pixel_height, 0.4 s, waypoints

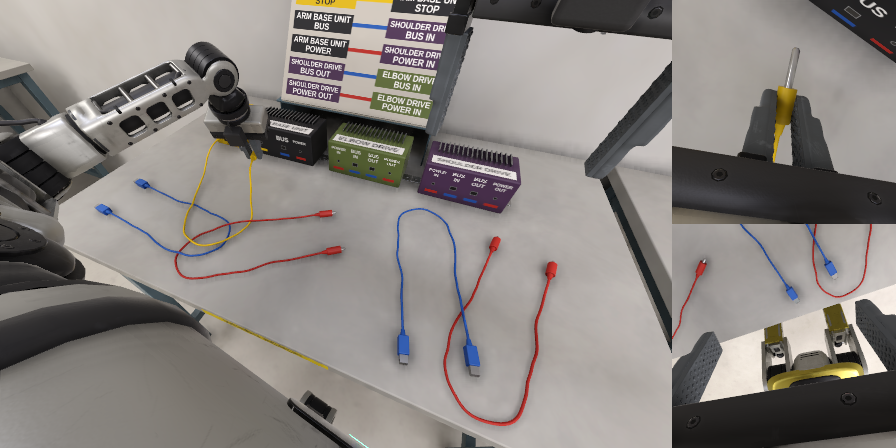R 141 108 189, 0 100 0, 87 0 -50, 110. L -192 343 522, 2 94 34, 100 0 -6, 14. Base. Head 30 49. Camera 426, 0 75 66, 100 0 0

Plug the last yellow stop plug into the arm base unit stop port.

R512135318 L245149063501531500487
